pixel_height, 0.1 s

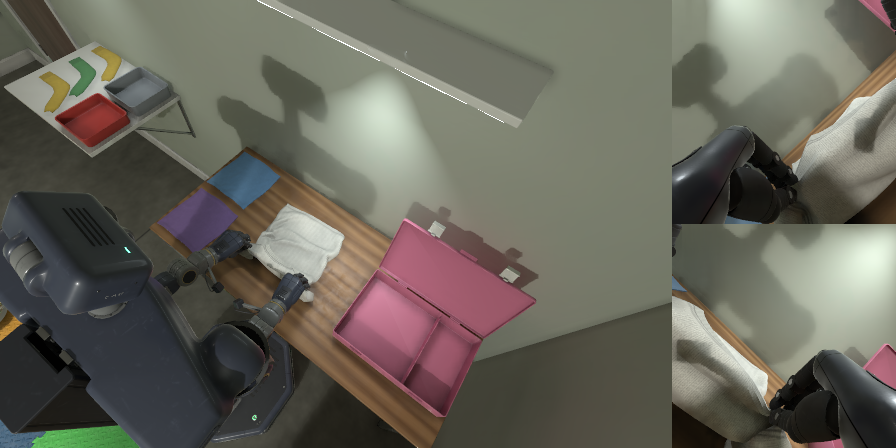R -70 1045 366, 31 85 43, 36 -52 77, 0, tips 16 40 125, 22 51 126, 4 49 126, -13 47 121, -28 49 109. L -250 1047 496, 31 84 44, -63 53 -57, 0, tips 14 -39 124, 22 -51 126, 5 -50 126, -12 -46 122, -28 -49 109. Base. Camera 1161, 5 87 49, 100 -6 0

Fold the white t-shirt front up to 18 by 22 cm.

R295283110499500500500t504537480i497478489m501490494r500500500l501500500 L246246108499500501500t505466483i497522489m500511494r500500500l501500500 B500500500
